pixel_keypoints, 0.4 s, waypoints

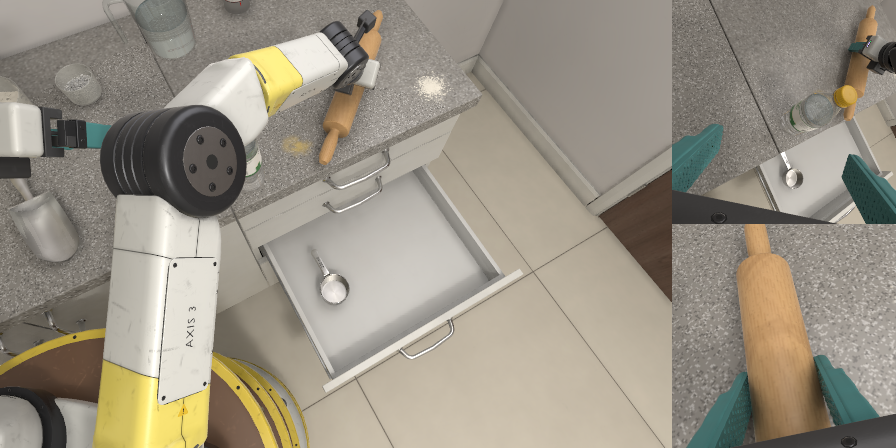R 42 -317 897, 15 -22 96, 95 29 -8, 55. L -293 -104 516, 29 -12 95, 96 7 -28, 110. Camera 1150, 3 -37 -93

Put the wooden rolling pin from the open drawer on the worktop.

R511268500495270501543289498 L163361499
